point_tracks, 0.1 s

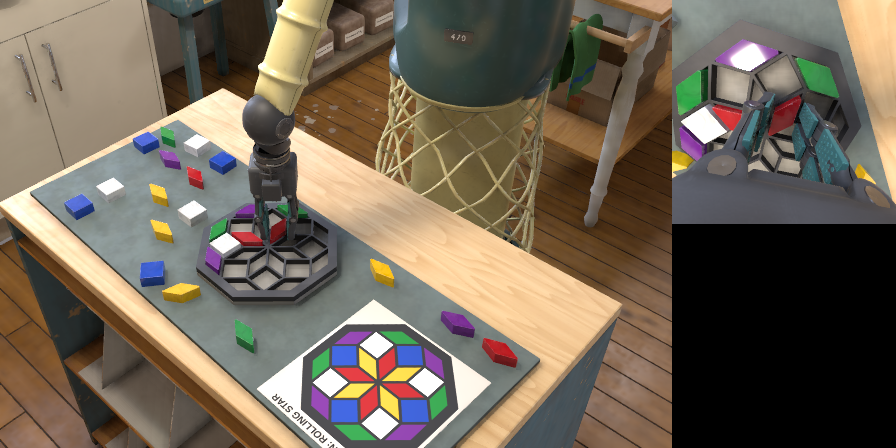R -107 0 1413, 2 75 66, 100 0 -2, 35. Base. Camera 987, -1 -75 -66
0: (272.4, 171.3, 1.334)
1: (262.1, 223.0, 1.414)
2: (291.7, 223.0, 1.412)
base: (0.000, 0.000, 0.000)

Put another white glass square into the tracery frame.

0: (272.1, 169.7, 1.332)
1: (260.0, 221.6, 1.413)
2: (293.3, 221.5, 1.411)
